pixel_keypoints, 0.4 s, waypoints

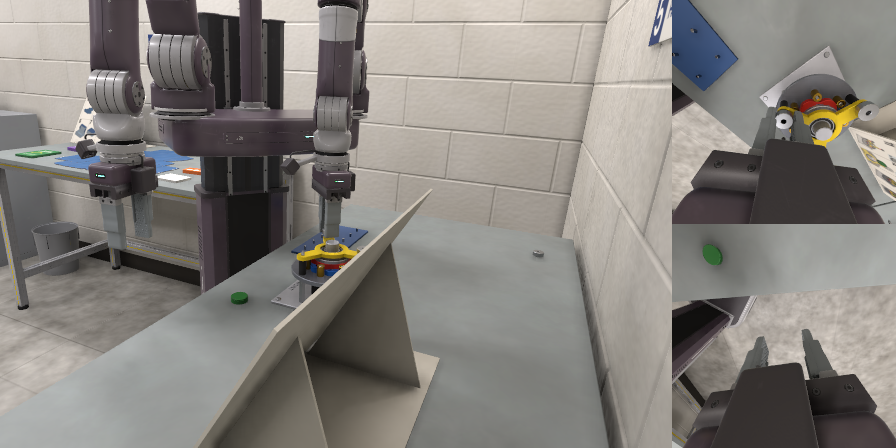R -335 18 744, -4 95 31, -30 28 -91, 50. L -14 9 913, -4 95 31, 33 31 -89, 24. Base. Camera 409, 4 -95 -31

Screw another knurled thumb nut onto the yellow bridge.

R288407500 L494417500489507513495503488 B500500500
